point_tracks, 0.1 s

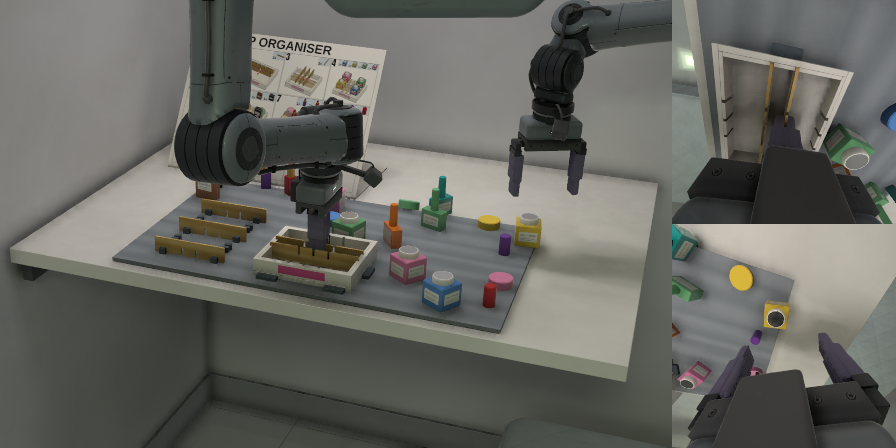R 356 -64 1771, -3 92 40, 99 -3 14, 94. L -30 36 1727, -3 92 40, 33 -37 87, 3. Base. Camera 767, 3 -92 -40
0: (550.4, 118.9, 1.723)
1: (510.5, 186.6, 1.763)
2: (574.3, 184.8, 1.779)
10: (319.0, 177.9, 1.679)
11: (319.5, 242.1, 1.737)
12: (314.9, 247.4, 1.718)
base: (0.000, 0.000, 0.000)

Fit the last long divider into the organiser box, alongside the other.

0: (550.5, 118.8, 1.723)
1: (510.7, 186.6, 1.763)
2: (574.5, 184.7, 1.779)
10: (318.5, 177.8, 1.679)
11: (320.3, 240.6, 1.743)
12: (313.0, 248.8, 1.712)
